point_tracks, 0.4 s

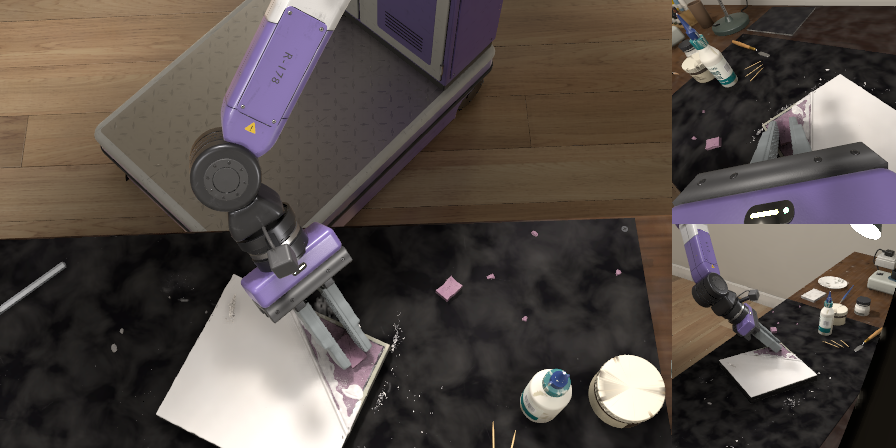R 16 143 1003, 50 77 40, -76 61 -22, 20. Camera 1017, -5 -39 -92
0: (294.5, 269.3, 0.955)
1: (361.8, 335.9, 1.007)
2: (335.4, 358.3, 0.998)

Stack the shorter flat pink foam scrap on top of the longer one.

0: (294.8, 269.0, 0.956)
1: (366.5, 332.0, 1.009)
2: (329.9, 362.4, 0.997)
